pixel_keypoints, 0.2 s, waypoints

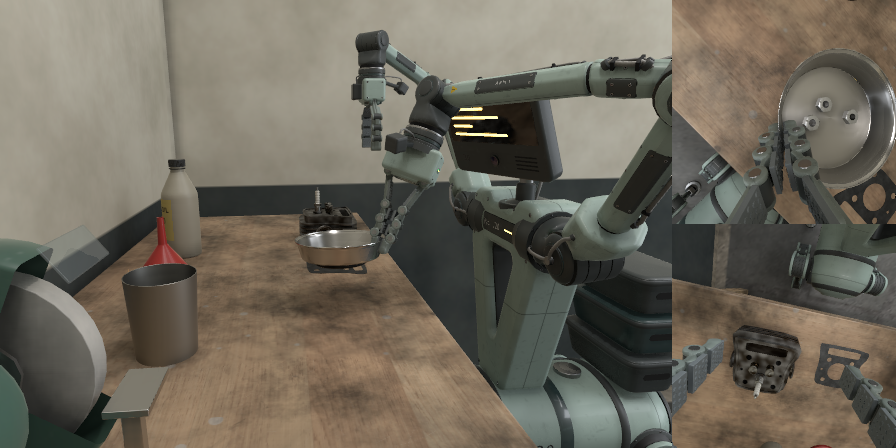R 85 -183 1112, 1 98 22, 11 22 -97, 116. L 73 28 732, -37 93 5, -87 -36 32, 2. Camera 304, -1 -98 -22

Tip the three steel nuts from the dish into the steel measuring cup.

R534311500 L565403480531506475541512475
